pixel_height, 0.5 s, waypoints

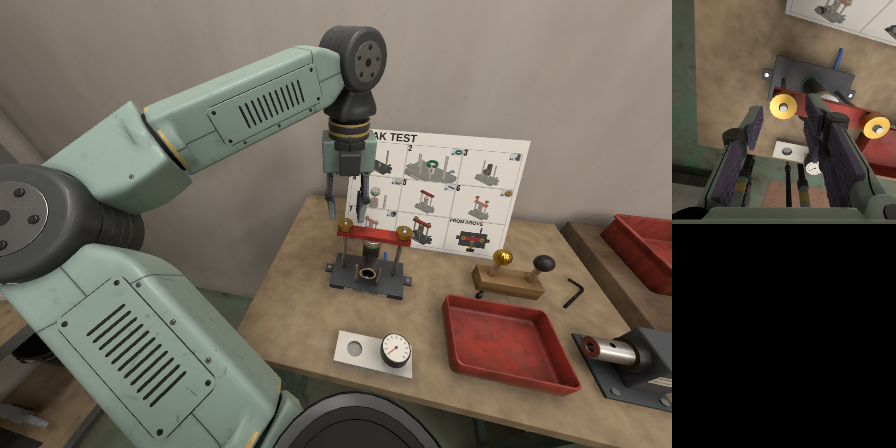R 21 287 371, 0 100 -1, 100 0 3, 43. Base. Head 11 41. Camera 486, 0 66 75, 100 0 0

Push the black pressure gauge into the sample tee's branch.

R345212188500463500500 B500500500
